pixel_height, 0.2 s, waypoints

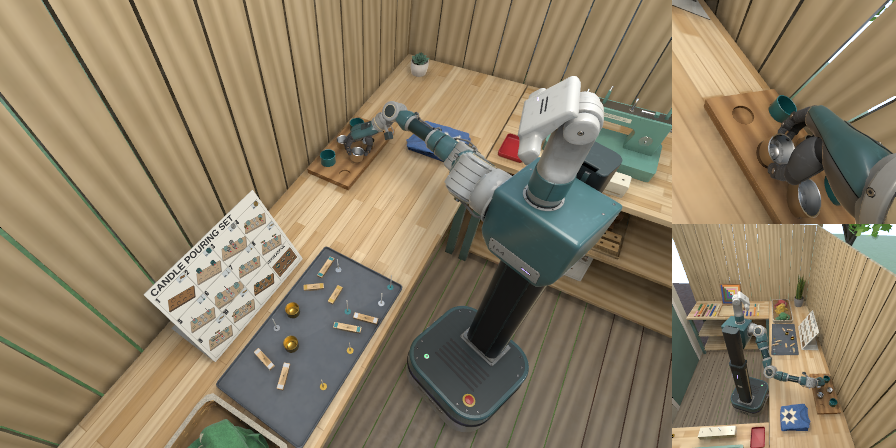R 11 1122 1209, -18 98 1, -98 -18 6, 45, tips 16 14 125, 24 75 125, 5 74 125, -10 43 56, -22 42 51. Base. Camera 1187, -5 79 61, 100 6 0

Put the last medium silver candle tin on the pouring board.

R357152057500500495486t500510499i499497500m500495499r500499500l501498501 B499500500
